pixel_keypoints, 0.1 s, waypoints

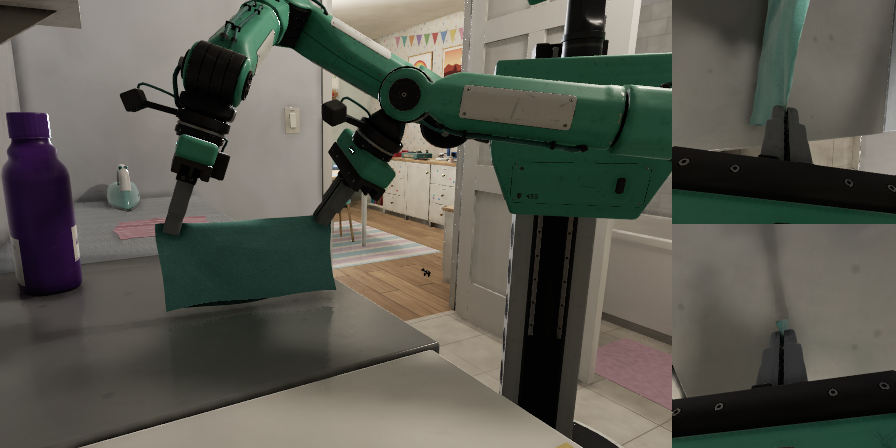R -221 1 616, -31 95 9, -33 -20 92, 2. L -18 -14 679, -55 76 34, -31 -57 76, 2. Camera 260, 0 -98 -20

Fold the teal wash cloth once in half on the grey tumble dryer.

R364374501337502503337498496 L534389498486481496489491501
